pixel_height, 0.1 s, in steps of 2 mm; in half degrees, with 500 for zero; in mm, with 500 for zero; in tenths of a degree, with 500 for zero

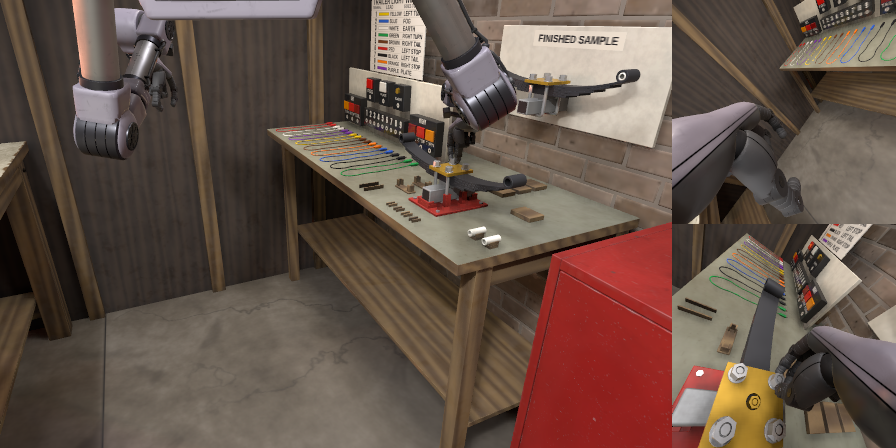R 341 368 1258, 0 100 0, -4 0 100, 2, tips 12 38 123, 22 62 126, 5 47 121, -11 40 59, -27 38 55. L -450 210 1207, 0 100 0, 0 0 -100, 38, tips 15 -10 115, 24 -82 117, 5 -43 74, -11 -40 66, -27 -38 59. Base. Camera 1353, 0 41 91, 100 1 0

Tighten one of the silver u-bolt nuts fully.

R455157493500517500498t507531485i498477490m500498499r500501498l500501498 L165106572500500500499t500500500i500500500m500500500r500500500l500500500 B500500500
